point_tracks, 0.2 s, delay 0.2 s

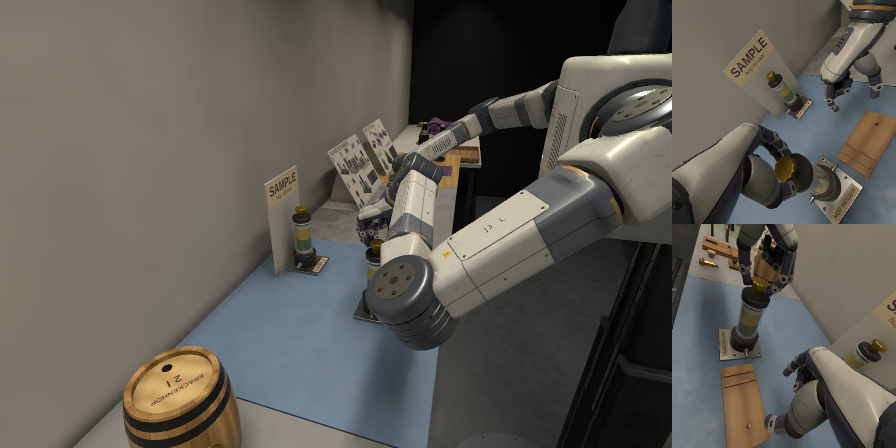R 155 34 1045, 12 96 27, -86 23 -45, 41, tips 15 8 125, 15 85 126, 6 43 74, -10 40 66, -21 39 60. L 103 47 853, 3 91 42, 77 24 -59, 29, tips 16 -24 124, 23 -68 125, 6 -69 125, -9 -40 59, -21 -40 54. Base. Camera 608, -4 -91 -42
0: (383.2, 195.4, 1.012)
1: (394.4, 231.9, 1.058)
2: (378.3, 236.9, 1.031)
3: (0.015, 0.008, 0.125)
4: (0.015, 0.085, 0.126)
5: (0.006, 0.043, 0.074)
6: (-0.010, 0.040, 0.066)
7: (-0.021, 0.039, 0.060)
10: (377.9, 196.3, 0.803)
11: (385.5, 245.0, 0.838)
12: (368.6, 239.5, 0.867)
13: (0.016, -0.024, 0.124)
14: (0.023, -0.068, 0.125)
15: (0.006, -0.069, 0.125)
16: (-0.009, -0.040, 0.059)
17: (-0.021, -0.040, 0.054)
base: (0.000, 0.000, 0.000)

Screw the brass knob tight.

0: (383.2, 195.5, 1.012)
1: (394.4, 231.9, 1.058)
2: (378.3, 236.9, 1.031)
4: (0.015, 0.086, 0.126)
5: (0.007, 0.043, 0.074)
10: (377.5, 196.8, 0.803)
11: (380.9, 245.5, 0.839)
12: (372.3, 240.1, 0.866)
13: (0.016, -0.037, 0.121)
14: (0.022, -0.062, 0.124)
15: (0.006, -0.063, 0.123)
16: (-0.010, -0.041, 0.057)
17: (-0.021, -0.041, 0.051)
base: (0.000, 0.000, 0.001)
